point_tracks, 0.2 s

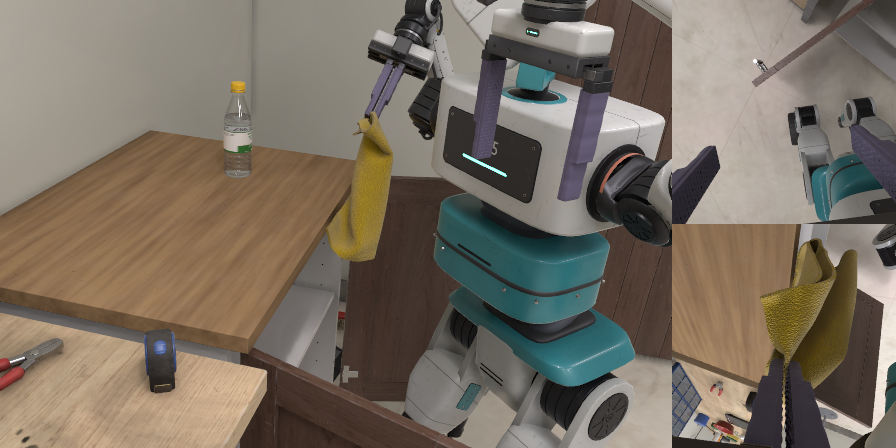R 74 -222 1377, -42 88 -21, 91 40 -12, 4. L 214 -65 783, -6 90 43, -51 -40 76, 128. Camera 1492, 6 -90 -43
0: (395.6, 62.7, 1.402)
1: (366.3, 110.2, 1.379)
2: (377.3, 114.8, 1.376)
10: (542.5, 60.7, 0.731)
11: (479.1, 145.8, 0.839)
12: (572.4, 189.1, 0.726)

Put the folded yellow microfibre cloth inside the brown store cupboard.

0: (403.8, 80.3, 1.437)
1: (372.7, 126.4, 1.420)
2: (382.4, 130.7, 1.415)
10: (542.4, 60.8, 0.731)
11: (479.0, 146.0, 0.839)
12: (572.3, 189.3, 0.726)
